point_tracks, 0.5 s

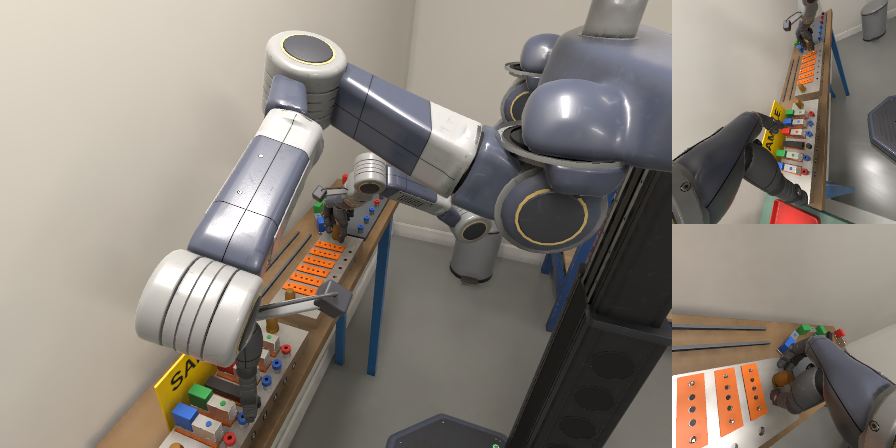R 1 22 1009, -2 85 53, -44 -48 76, 34, tips 15 22 125, 24 71 126, 6 71 125, -10 40 66, -22 39 59. L -109 174 486, -2 85 53, 24 51 -82, 96, tips 16 11 123, 22 -106 124, 6 -105 126, -10 -40 66, -21 -39 60. Base. Camera 581, 2 -85 -52
0: (336.6, 189.0, 0.946)
1: (340.2, 237.1, 0.989)
2: (330.7, 226.4, 1.029)
3: (0.015, 0.022, 0.125)
4: (0.024, 0.071, 0.126)
5: (0.006, 0.071, 0.125)
6: (-0.010, 0.040, 0.066)
7: (-0.022, 0.039, 0.059)
10: (233.5, 290.9, 0.423)
11: (248.4, 409.2, 0.438)
12: (242.6, 331.0, 0.534)
13: (0.016, 0.011, 0.123)
14: (0.022, -0.106, 0.124)
15: (0.006, -0.105, 0.126)
16: (-0.010, -0.040, 0.066)
17: (-0.021, -0.039, 0.060)
base: (0.000, 0.000, 0.000)

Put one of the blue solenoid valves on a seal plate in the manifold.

0: (338.1, 176.5, 0.937)
1: (342.4, 225.5, 0.980)
2: (332.3, 215.4, 1.020)
7: (-0.021, 0.039, 0.059)
10: (219.0, 273.6, 0.445)
11: (238.1, 377.6, 0.471)
12: (231.2, 321.0, 0.547)
13: (0.015, -0.006, 0.125)
14: (0.023, -0.092, 0.125)
15: (0.006, -0.094, 0.126)
16: (-0.010, -0.040, 0.065)
